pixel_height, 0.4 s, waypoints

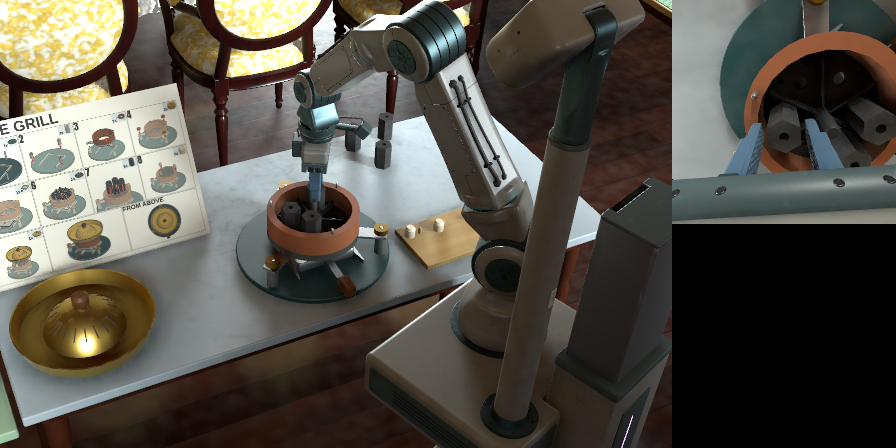R -3 1136 1499, 0 100 0, -8 0 -100, 42. Base. Camera 1259, 2 63 77, 100 -3 0

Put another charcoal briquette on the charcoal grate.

R315180137 B500500500
